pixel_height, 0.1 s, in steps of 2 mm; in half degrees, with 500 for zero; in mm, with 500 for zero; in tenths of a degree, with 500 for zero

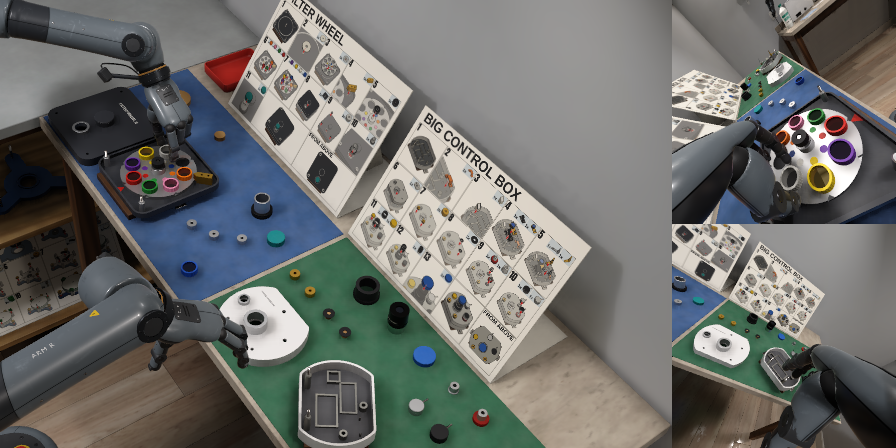R -115 1107 811, 0 100 0, 94 0 35, 96, tips 17 -13 122, 29 106 123, 6 107 125, -18 107 121. L -242 1272 1445, 0 100 -1, -67 0 75, 23, tips 16 -20 124, 26 -73 125, 6 -45 63, -14 -43 56. Base. Camera 2180, 6 71 70, 100 -8 0

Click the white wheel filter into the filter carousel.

L168143458500500500493t501494500i499505500m500501512r500503511
